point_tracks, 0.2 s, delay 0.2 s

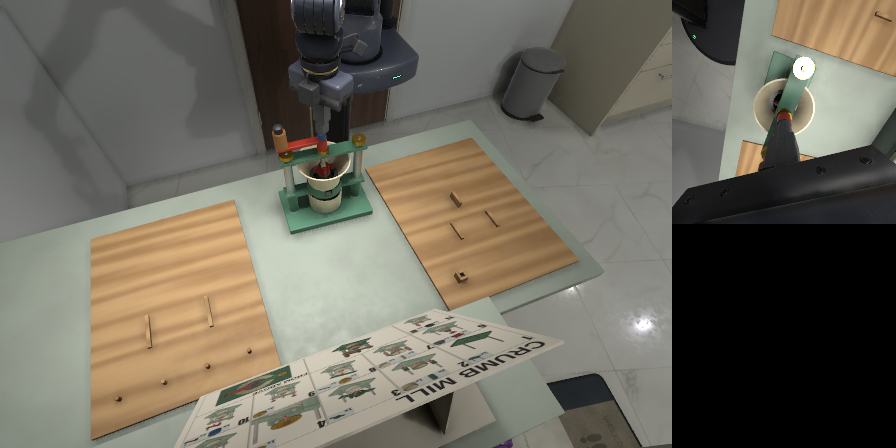R -28 -193 735, -1 59 81, 81 47 -34, 0. Base. Camera 1582, 0 -58 -82
0: (319.4, 70.1, 0.639)
1: (317.1, 124.0, 0.739)
2: (325.1, 127.8, 0.732)
base: (0.000, 0.000, 0.000)

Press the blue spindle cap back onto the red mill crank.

0: (319.4, 70.6, 0.638)
1: (317.3, 123.8, 0.740)
2: (325.3, 127.7, 0.733)
